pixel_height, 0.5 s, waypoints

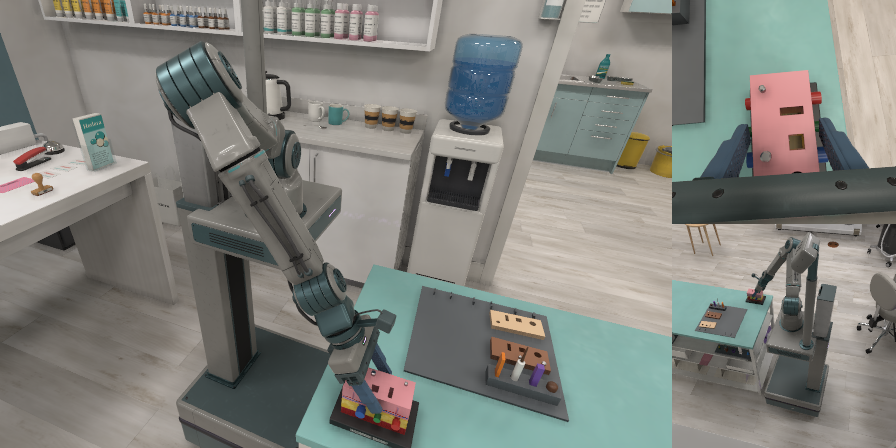R 106 582 426, 51 84 -18, -34 0 -94, 68. Base. Camera 666, 2 50 86, 100 -5 0

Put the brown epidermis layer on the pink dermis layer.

R382363128 B500500500
